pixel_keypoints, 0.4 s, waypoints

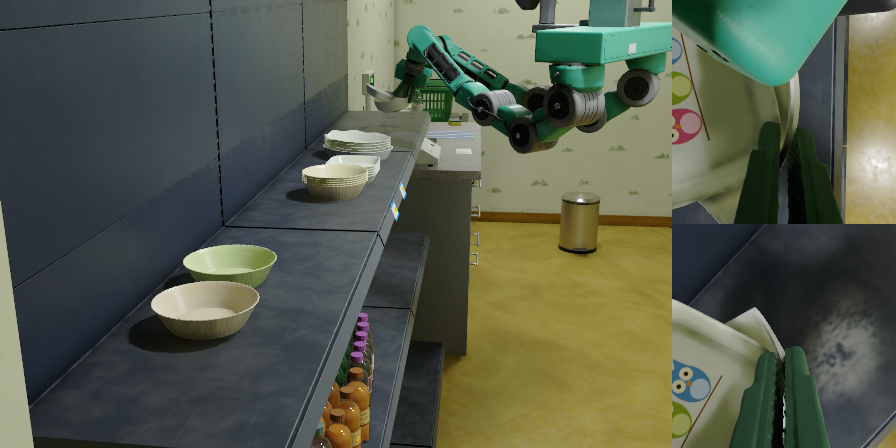R 209 -451 2841, -58 57 59, 67 -8 74, 5. L 239 -411 2723, -13 73 67, 88 39 -26, 8. Base. Camera 1694, -2 -96 -28

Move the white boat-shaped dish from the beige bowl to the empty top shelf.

R576280504553313506556313503 L572277504567324505563321504
